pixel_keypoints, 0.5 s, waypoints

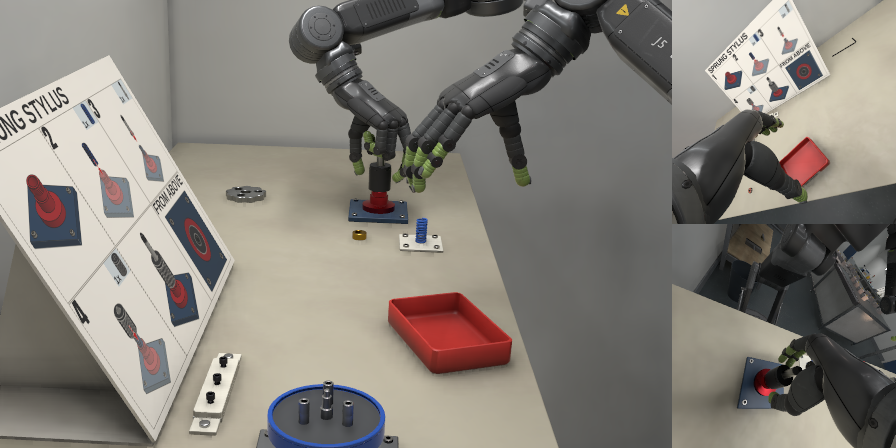R 66 -83 1332, -3 95 32, 92 15 -37, 48, tips 15 15 124, 24 78 125, 6 79 125, -10 40 66, -21 39 59. L 141 -51 930, -2 94 33, 99 -1 12, 96, tips 15 12 123, 21 -106 124, 4 -106 125, -13 -107 122, -28 -104 102. Base. Camera 427, 3 -94 -33

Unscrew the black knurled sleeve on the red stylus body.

R546301500528410511558426489t500500500i500500500m500500500r500500500l500500500 L640258500 B500500500
